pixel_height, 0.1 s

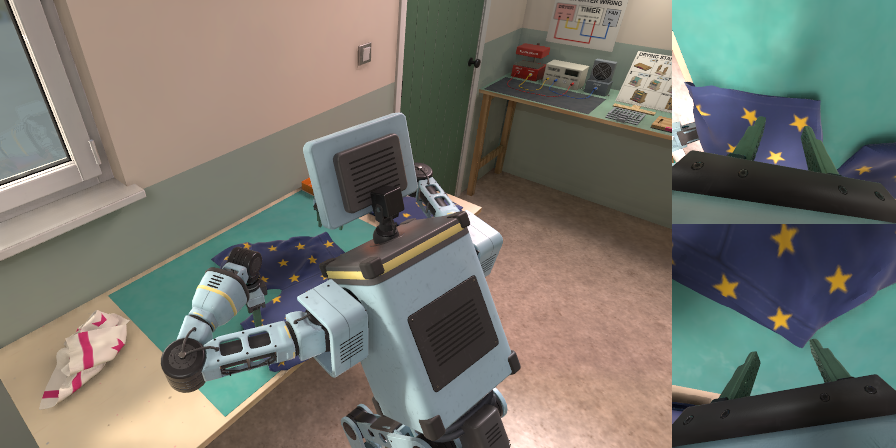R -40 1014 1408, 0 100 0, -97 0 25, 70. L -260 1009 951, 0 100 0, -46 0 89, 50. Base. Camera 1091, -1 58 81, 100 2 0

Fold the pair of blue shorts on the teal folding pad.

R330224077 L254315082500500500500 B543505501
